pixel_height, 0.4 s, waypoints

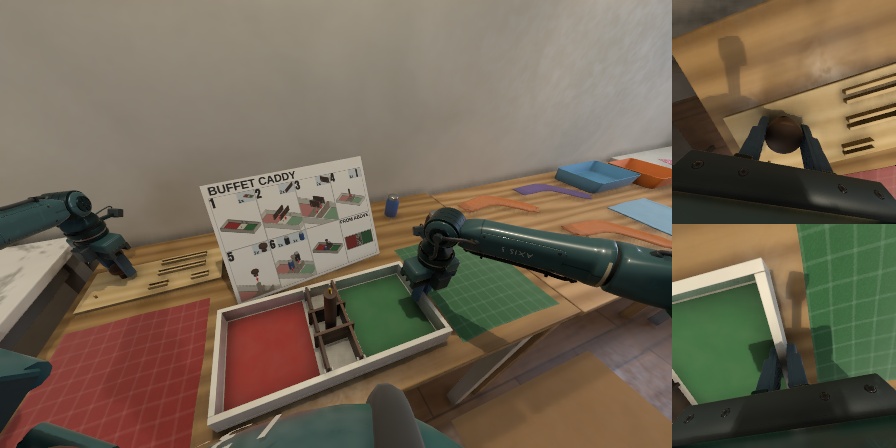R 204 469 328, 0 100 0, 95 0 32, 10. L -585 473 409, 0 100 0, 98 0 -20, 42. Base. Camera 505, 0 61 79, 100 0 0

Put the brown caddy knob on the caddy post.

R419293036500500500490 L114261067500498500490
